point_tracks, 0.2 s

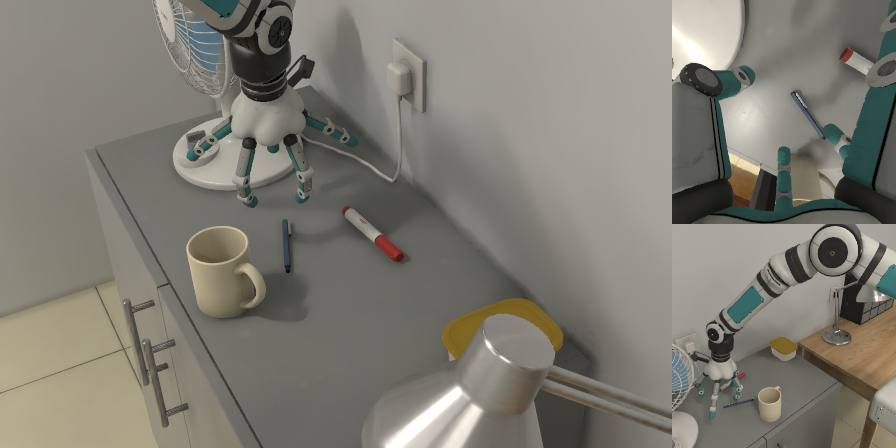R -87 -73 1352, 4 69 72, 9 71 -69, 100, tips 0 -59 147, 113 -37 129, 34 47 147, -34 47 147, -113 -37 129. Camera 846, -5 -80 -60
0: (265.9, 104.9, 1.266)
1: (271.8, 143.5, 1.394)
2: (275.4, 201.3, 1.310)
3: (0.000, -0.059, 0.147)
4: (0.113, -0.037, 0.129)
5: (0.034, 0.047, 0.147)
6: (-0.034, 0.047, 0.147)
7: (-0.113, -0.037, 0.129)

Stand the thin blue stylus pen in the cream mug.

0: (268.0, 113.2, 1.278)
1: (273.9, 153.5, 1.402)
2: (277.2, 205.4, 1.327)
3: (0.000, -0.052, 0.147)
5: (0.030, 0.041, 0.147)
6: (-0.030, 0.041, 0.147)
